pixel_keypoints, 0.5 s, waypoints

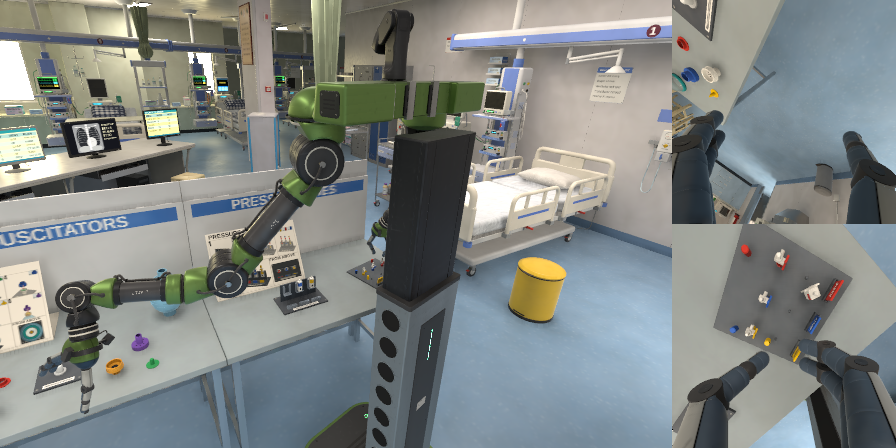R 208 135 1750, -3 92 39, 96 13 -24, 32, tips 0 -25 145, 12 24 146, -12 24 146. L -660 400 888, -47 86 19, 82 50 -28, 126, tips 0 75 145, 12 -73 147, -12 -73 147. Base. Camera 1717, 2 -92 -39

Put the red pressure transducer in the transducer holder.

R556519534549550533559552532t500501500i500500500m500501500 L248683500i500500500m500500500 B500500500
